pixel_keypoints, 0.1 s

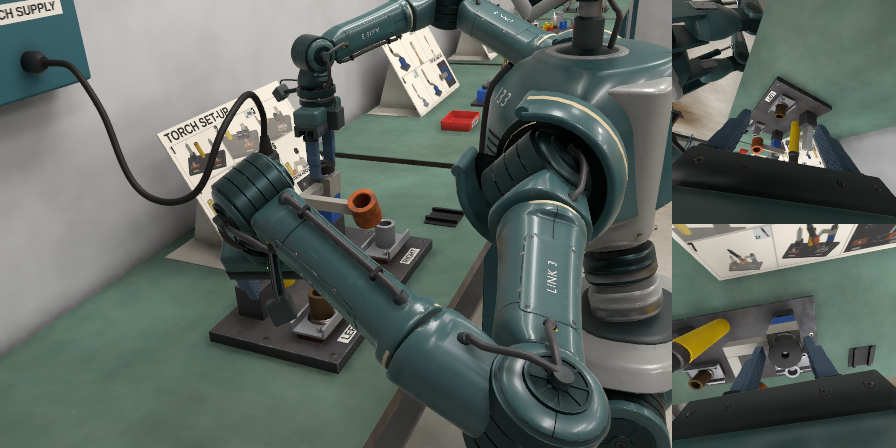R -25 -107 1221, 7 90 43, 39 -42 82, 54. L -49 76 776, 12 49 86, -99 2 13, 89. Base. Camera 1460, -7 -90 -42

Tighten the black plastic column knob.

R481319501487423498486403503 L437523500
